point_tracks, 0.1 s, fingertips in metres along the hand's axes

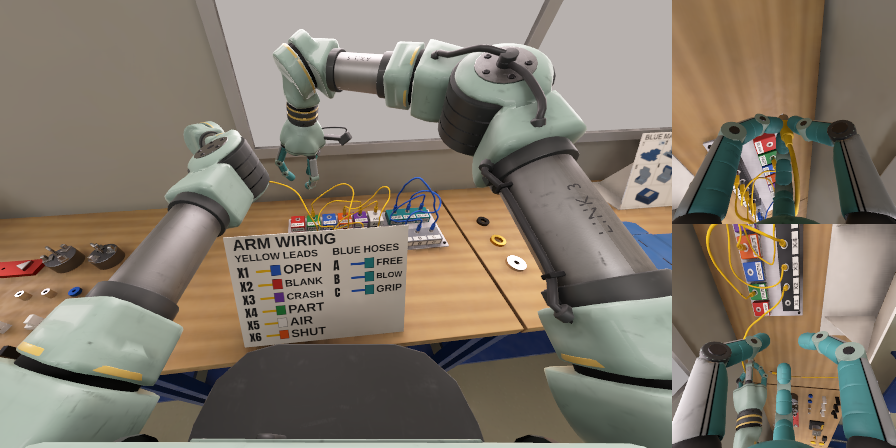R -81 -118 557, -11 58 81, -48 68 -55, 39, tips 0 -27 147, 24 14 147, -24 14 147. L -303 -103 762, 6 43 90, -51 -76 40, 7, tips 0 13 143, 8 -5 143, -10 -6 143. Base. Head 0 46. Camera 643, 0 -69 -72
0: (301.9, 131.4, 0.460)
1: (308.8, 168.9, 0.573)
2: (295.5, 182.2, 0.541)
3 thumb: (0.000, -0.027, 0.147)
4 index: (0.024, 0.014, 0.147)
5 middle: (-0.024, 0.014, 0.147)
10: (228.8, 170.0, 0.654)
11: (244.7, 189.8, 0.767)
12: (247.5, 195.4, 0.757)
13 thumb: (0.000, 0.013, 0.143)
14 index: (0.008, -0.005, 0.143)
15 middle: (-0.010, -0.006, 0.143)
base: (0.000, 0.000, 0.000)
head: (0.001, 0.800)

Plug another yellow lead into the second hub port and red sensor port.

0: (302.2, 131.4, 0.460)
1: (309.0, 168.9, 0.573)
2: (295.8, 182.2, 0.541)
5 middle: (-0.024, 0.014, 0.146)
10: (229.1, 170.0, 0.654)
11: (244.2, 188.4, 0.770)
12: (248.4, 196.8, 0.754)
13 thumb: (0.000, -0.011, 0.127)
14 index: (-0.020, 0.011, 0.117)
15 middle: (0.019, 0.011, 0.117)
base: (-0.001, 0.007, -0.067)
